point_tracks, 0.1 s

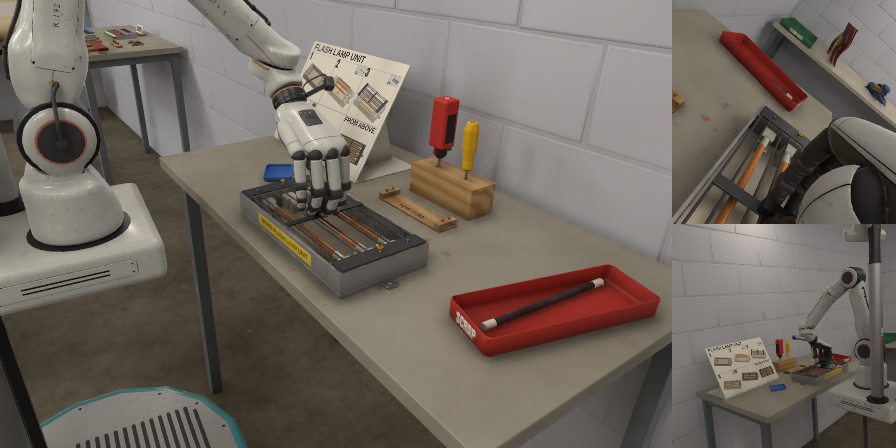R -19 -40 1032, 2 92 39, 55 31 -77, 9, tips 21 53 177, 30 83 178, 6 84 178, -18 76 172, -39 80 155. Base. Camera 506, 0 -89 -46
0: (322.9, 141.0, 0.985)
1: (320.8, 200.2, 1.044)
2: (329.1, 204.5, 1.021)
3: (0.021, 0.053, 0.177)
4: (0.030, 0.083, 0.178)
5: (0.006, 0.084, 0.178)
6: (-0.018, 0.076, 0.172)
7: (-0.039, 0.080, 0.155)
base: (0.000, 0.000, 0.000)

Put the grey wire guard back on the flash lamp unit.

0: (323.3, 130.8, 0.976)
1: (320.7, 191.0, 1.035)
2: (329.6, 195.4, 1.011)
3: (0.021, 0.052, 0.177)
4: (0.030, 0.085, 0.178)
5: (0.006, 0.086, 0.178)
6: (-0.018, 0.078, 0.172)
7: (-0.039, 0.082, 0.155)
